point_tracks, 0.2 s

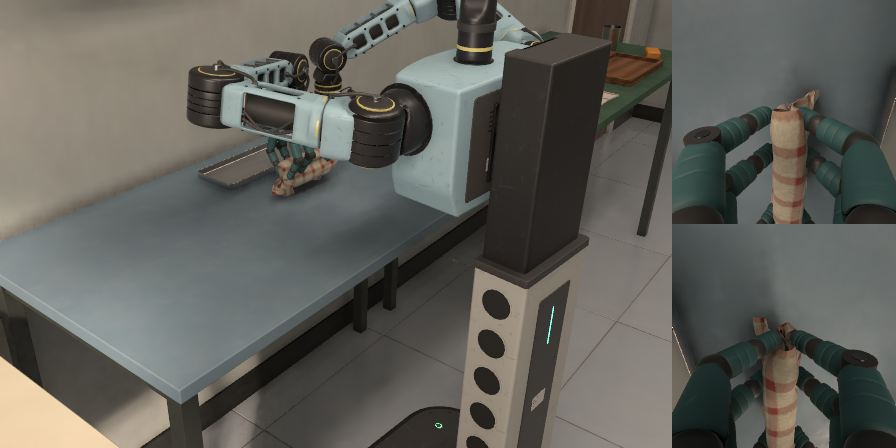R -17 -166 1681, 0 88 47, 76 31 -58, 6, tips 18 -10 131, 19 12 131, -19 13 131, -19 -17 131. L -99 -120 1597, 0 89 47, -76 -31 58, 15, tips 19 14 131, 19 -16 131, -19 -13 130, -19 19 130. Base. Camera 715, 0 -88 -47
0: (327.0, 99.7, 1.625)
1: (323.1, 148.8, 1.688)
2: (331.7, 151.7, 1.673)
3: (0.018, -0.010, 0.131)
4: (0.019, 0.012, 0.131)
5: (-0.019, 0.013, 0.131)
6: (-0.019, -0.017, 0.131)
10: (288.1, 114.9, 1.541)
11: (283.9, 165.5, 1.607)
12: (295.4, 169.7, 1.587)
13: (0.019, 0.014, 0.131)
14: (0.019, -0.016, 0.131)
15: (-0.019, -0.013, 0.130)
16: (-0.019, 0.019, 0.130)
base: (0.000, 0.000, 0.000)

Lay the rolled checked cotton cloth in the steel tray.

0: (326.7, 99.8, 1.625)
1: (322.9, 148.9, 1.689)
2: (331.3, 151.7, 1.674)
3: (0.018, -0.010, 0.130)
5: (-0.019, 0.012, 0.131)
6: (-0.019, -0.016, 0.131)
10: (287.8, 114.9, 1.542)
11: (286.0, 166.4, 1.604)
12: (292.8, 168.9, 1.592)
13: (0.019, 0.012, 0.130)
14: (0.019, -0.013, 0.129)
15: (-0.019, -0.012, 0.130)
16: (-0.019, 0.017, 0.130)
base: (0.006, 0.000, 0.000)
